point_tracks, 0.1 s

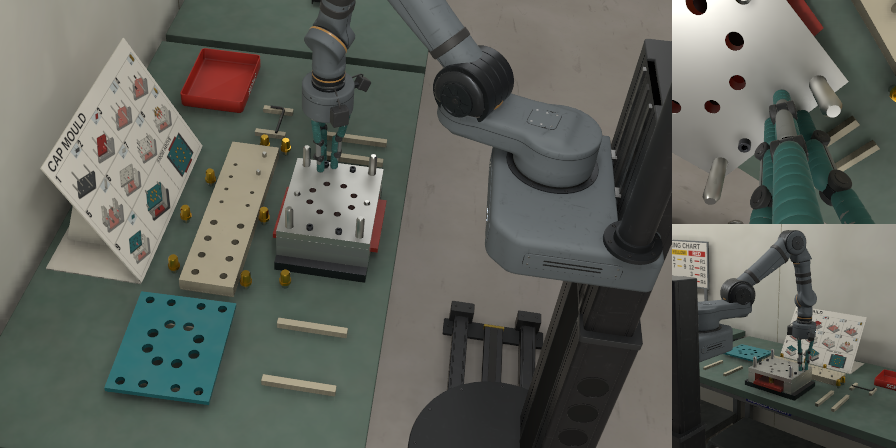R -21 -127 1855, -3 71 71, -99 -12 8, 18. Base. Camera 1304, 4 -72 -70
0: (326.3, 114.2, 1.770)
1: (334.2, 161.8, 1.853)
2: (315.6, 159.6, 1.856)
base: (0.000, 0.000, 0.000)

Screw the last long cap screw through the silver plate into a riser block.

0: (326.1, 114.1, 1.770)
1: (331.8, 163.0, 1.850)
2: (317.9, 158.4, 1.859)
